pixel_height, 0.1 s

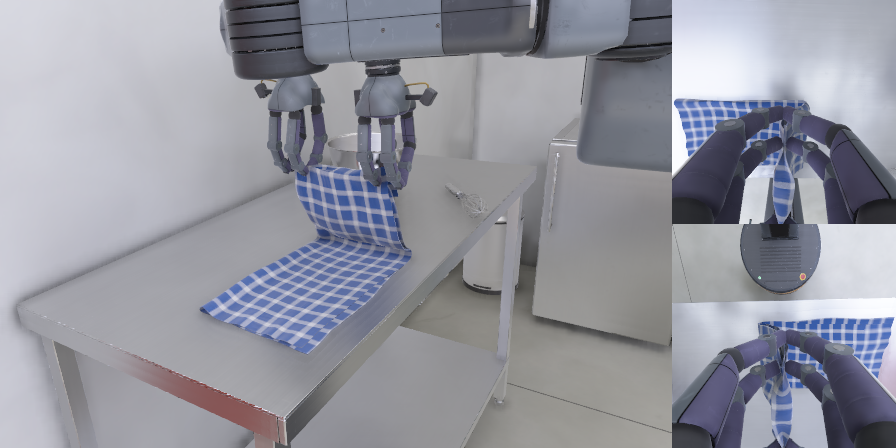R 85 268 934, 5 100 -3, -53 1 -85, 0, tips 22 -3 176, 22 8 178, -22 9 175, -22 -12 175. L -87 269 1046, -4 100 3, 53 0 85, 0, tips 22 5 176, 22 -7 177, -22 -9 174, -22 12 174. Camera 453, -1 35 93, 100 4 0

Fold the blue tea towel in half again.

R382184177500500501500t500531480i500454468m500460474r500539476 L290172175500500500500t500469481i500546468m500538476r500463477
